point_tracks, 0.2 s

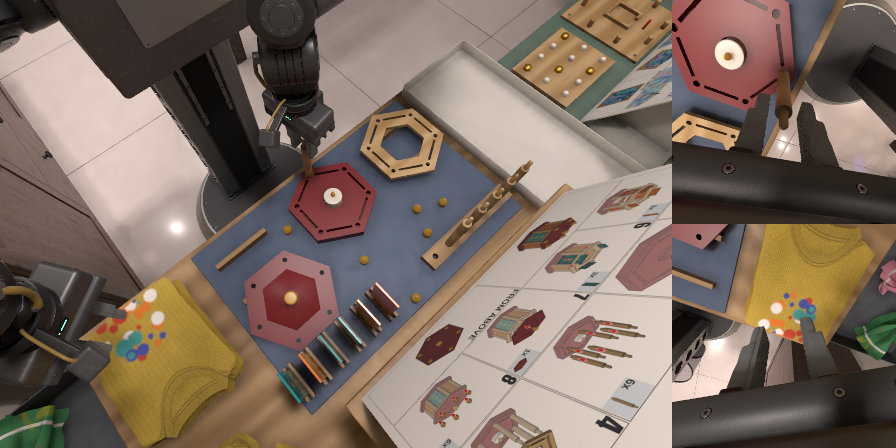R -289 134 448, 1 36 93, -23 91 -35, 31. L -59 -144 656, 1 36 93, -79 -57 23, 28. Base. Camera 703, -1 -36 -93
0: (27.9, 318.6, 0.336)
1: (114.5, 308.8, 0.457)
2: (96.2, 350.0, 0.439)
10: (296.0, 100.4, 0.544)
11: (293.3, 138.0, 0.661)
12: (313.1, 151.6, 0.650)
base: (0.000, 0.000, 0.000)

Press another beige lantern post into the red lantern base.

0: (27.9, 318.3, 0.336)
1: (114.5, 308.6, 0.457)
2: (96.2, 349.8, 0.439)
10: (293.6, 84.2, 0.510)
11: (291.5, 126.9, 0.627)
12: (312.4, 140.9, 0.616)
